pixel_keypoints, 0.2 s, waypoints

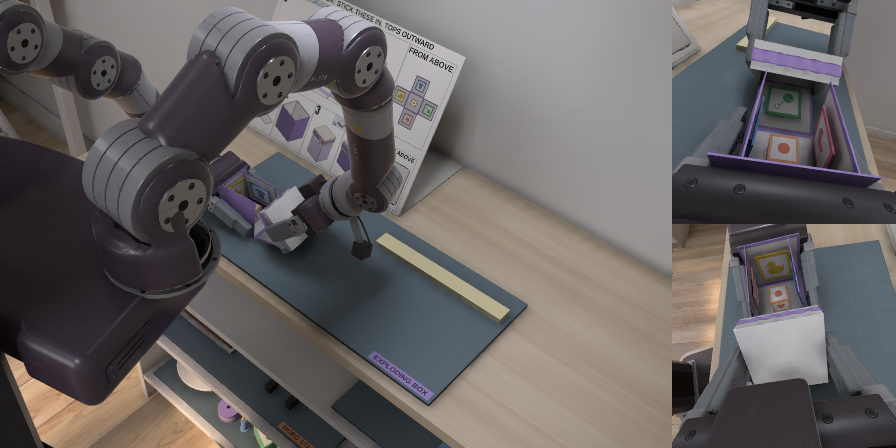R -73 -11 1391, -59 20 78, 60 -55 59, 83. L -131 -17 1445, 75 64 -16, -59 54 -59, 77. Base. Camera 1816, 1 -72 -69

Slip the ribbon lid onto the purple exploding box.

R489439490430488492465444489 L375420500408505502440464498 B500500500
